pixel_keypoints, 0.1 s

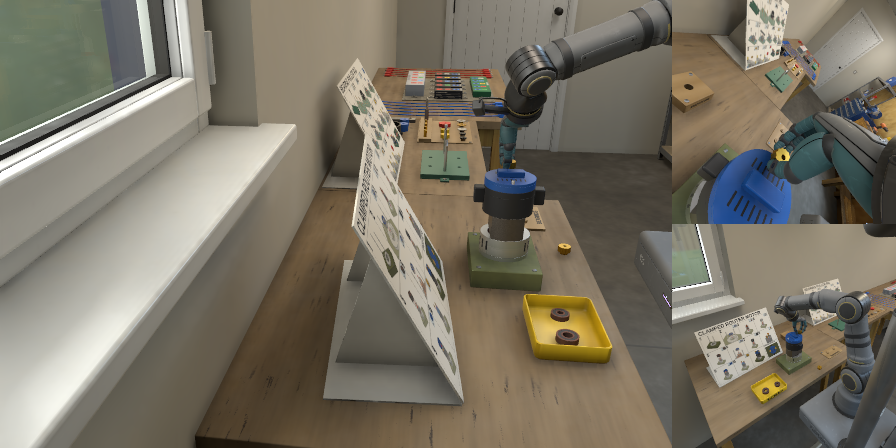R 318 -115 1173, 1 91 41, 18 -40 90, 15, tips 14 26 104, 18 52 105, 3 56 106. Base. Camera 575, -1 -91 -40

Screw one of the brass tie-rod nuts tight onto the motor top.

R676311500670409505670404494t501504499i500498499m500497499 B500500500
